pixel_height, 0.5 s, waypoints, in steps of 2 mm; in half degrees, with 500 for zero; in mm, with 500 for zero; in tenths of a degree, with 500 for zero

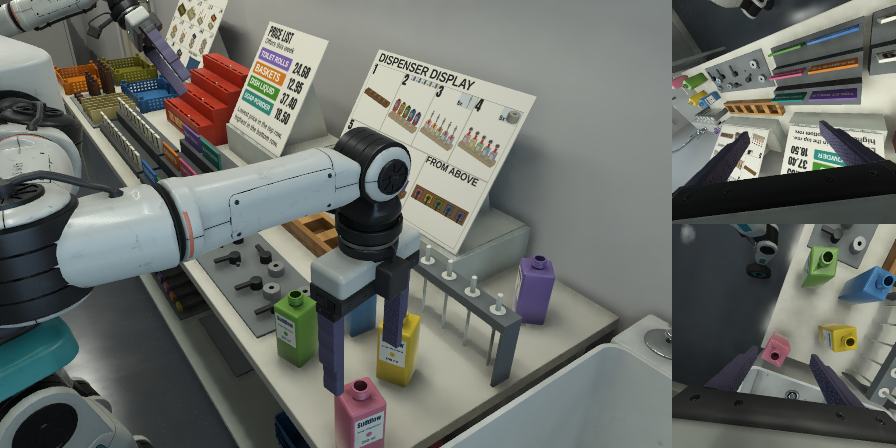R 33 476 481, 0 100 2, 69 -1 72, 96. L -356 354 1237, 59 77 -22, -32 48 81, 128. Base. Camera 1445, 0 51 86, 100 0 0

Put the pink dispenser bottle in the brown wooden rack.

R361368484500541501504 L181082545 B500500500
